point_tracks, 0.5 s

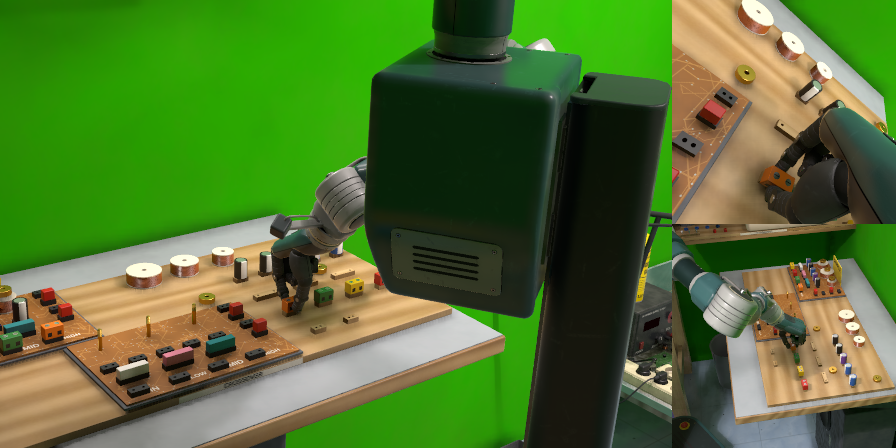R -69 118 1549, -5 93 36, -61 -31 73, 5, tips 15 31 124, 16 58 125, 7 44 73, -10 40 65, -22 39 59. Base. Camera 705, 4 -93 -36
0: (292.8, 227.0, 1.506)
1: (294.9, 302.4, 1.540)
2: (285.6, 296.5, 1.558)
3: (0.015, 0.031, 0.124)
4: (0.016, 0.058, 0.125)
5: (0.007, 0.044, 0.073)
6: (-0.010, 0.040, 0.065)
7: (-0.022, 0.039, 0.059)
base: (0.000, 0.000, 0.000)

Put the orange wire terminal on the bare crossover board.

0: (292.5, 211.8, 1.495)
1: (293.8, 287.5, 1.531)
2: (286.2, 282.8, 1.545)
3: (0.016, 0.047, 0.119)
4: (0.018, 0.043, 0.119)
5: (0.007, 0.044, 0.067)
6: (-0.010, 0.040, 0.059)
7: (-0.021, 0.040, 0.054)
